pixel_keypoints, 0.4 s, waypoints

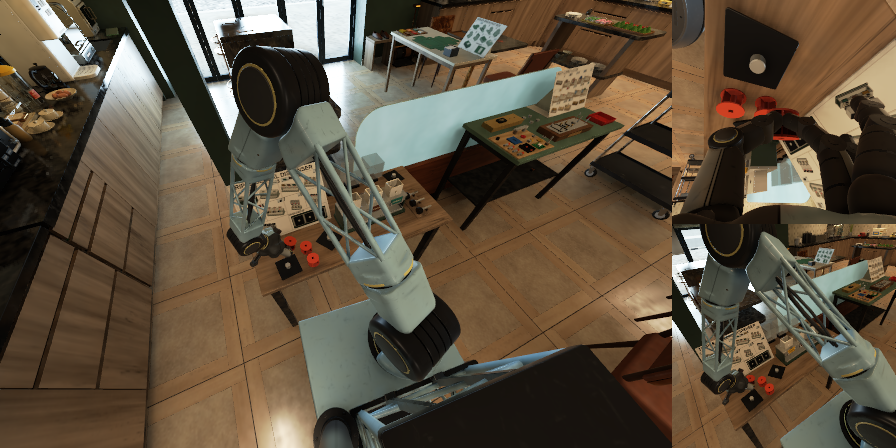R -221 96 956, 21 19 96, -77 -58 28, 0, tips 0 -13 175, 30 95 176, 0 7 177, -30 96 176. Base. Camera 938, 0 -60 -80

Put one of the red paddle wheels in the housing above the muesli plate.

R467481498473504489472498492t500521490i500500500m500470481r500500500 B500500500
